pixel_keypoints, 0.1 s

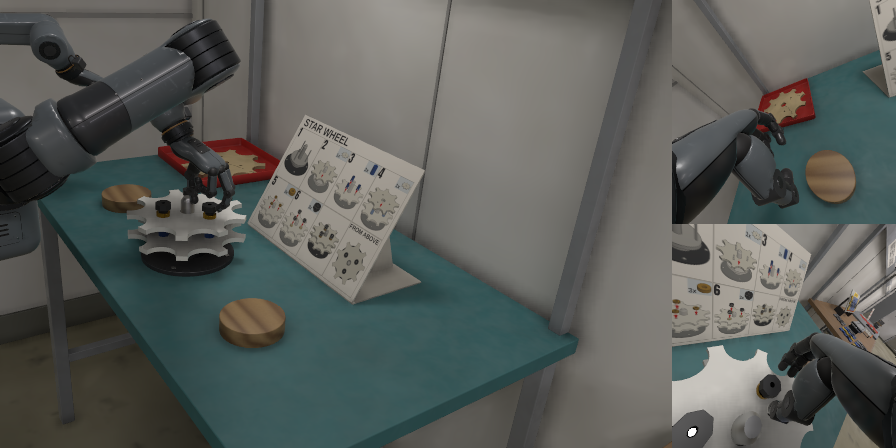R -263 -49 1347, -8 91 40, 93 21 -29, 46, tips 15 14 123, 26 77 124, 6 77 124, -13 40 66. L -556 -247 1575, 3 94 35, -53 31 -79, 21, tips 17 -21 107, 26 -72 109, 6 -44 75, -13 -41 66. Base. Camera 1539, 9 -91 -41

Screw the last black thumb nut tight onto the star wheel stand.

R374375506361453505386462508t501502500i500500500m500500500r500500500 L263271500263350498278344501t500501500i500499500m500500500r500500499
